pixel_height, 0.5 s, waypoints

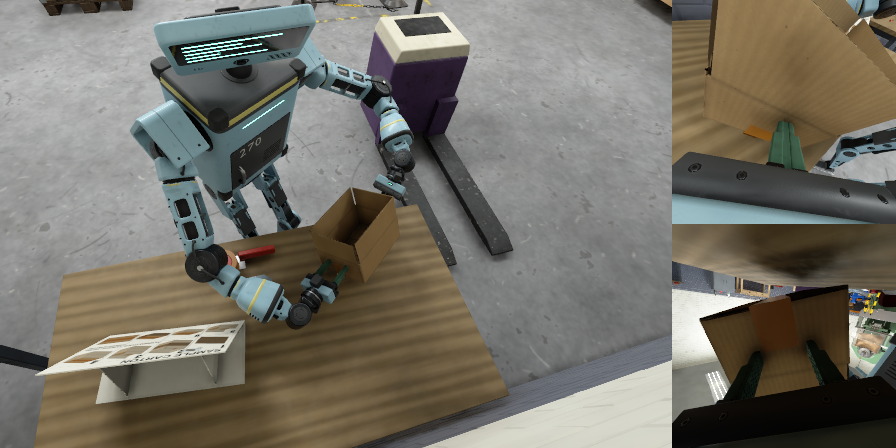R 56 995 463, 55 6 83, -78 38 49, 59. L 205 994 693, -47 53 -71, -84 0 55, 0. Base. Camera 1115, 5 84 53, 100 -5 0

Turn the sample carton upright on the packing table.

R336264117504500507500 L374211118499500501500 B500500500
